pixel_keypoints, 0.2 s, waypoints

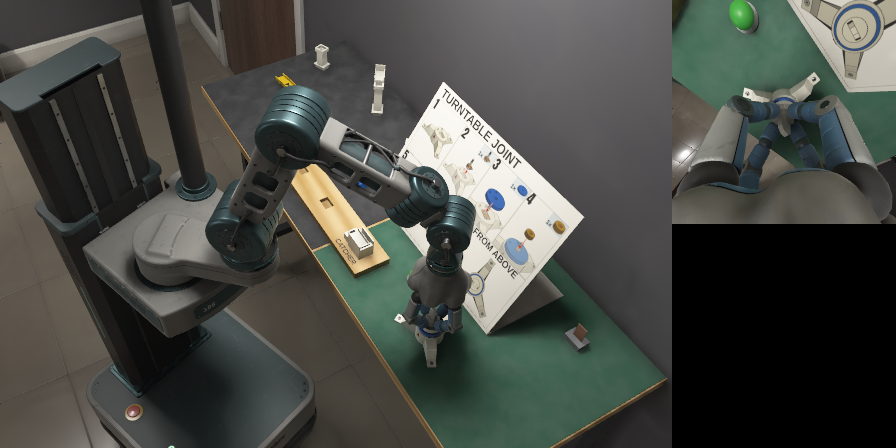R 180 171 1269, 0 65 76, 52 65 -56, 22, tips 0 -20 157, 20 0 157, 0 21 157, -21 0 157. Base. Camera 1959, 0 -65 -76

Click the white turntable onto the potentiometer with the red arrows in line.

R603579501591629498600643505t500507497i489500495m500489495r511500495 B500500500
